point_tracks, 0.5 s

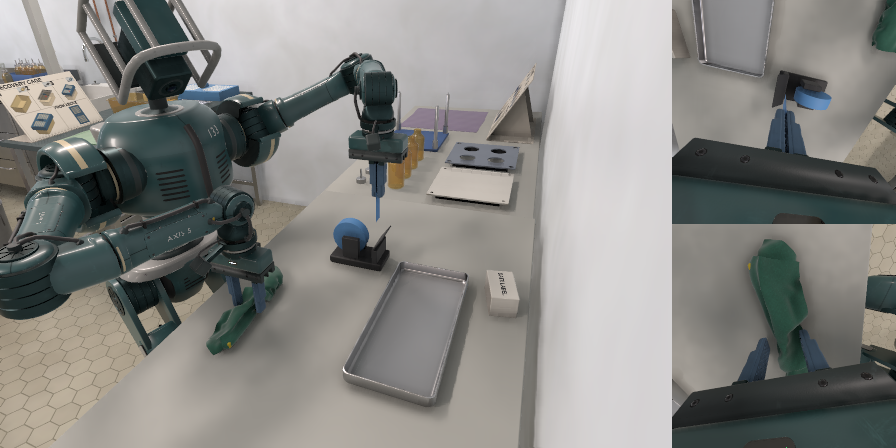R -169 151 839, 5 88 48, -91 -16 38, 42. L 89 -71 914, 5 88 48, -91 -15 38, 2. Base. Camera 1440, -5 -88 -48
0: (238.5, 248.6, 0.782)
1: (261.6, 304.7, 0.828)
2: (234.6, 297.5, 0.851)
10: (377.1, 134.0, 0.857)
11: (372.4, 188.8, 0.918)
12: (382.1, 190.1, 0.910)
base: (0.000, 0.000, 0.000)

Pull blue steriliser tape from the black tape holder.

0: (234.8, 227.3, 0.760)
1: (266.6, 288.1, 0.800)
2: (224.0, 277.5, 0.836)
10: (377.0, 133.9, 0.857)
11: (372.1, 188.8, 0.918)
12: (382.3, 190.1, 0.909)
